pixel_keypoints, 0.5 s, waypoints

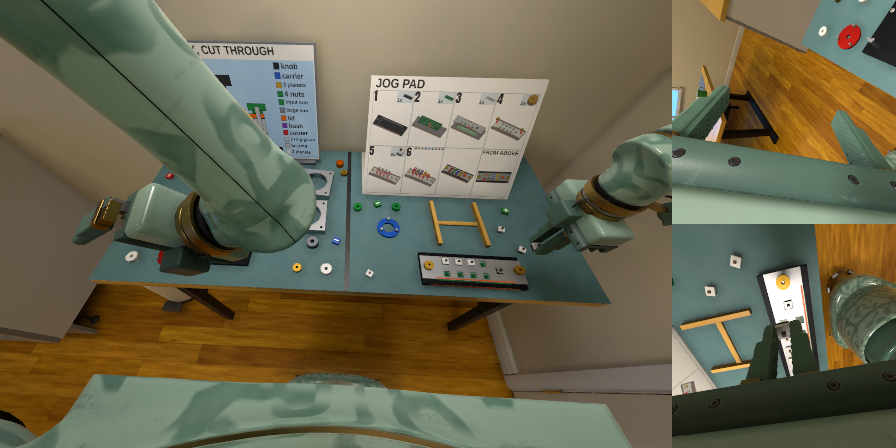R 395 39 463, -2 56 83, -5 83 -56, 14. L -232 29 300, -85 24 47, 53 32 78, 110. Base. Camera 1312, 0 -56 -83

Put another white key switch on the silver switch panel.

R712493626668534590670547609 L373499503 B500500500
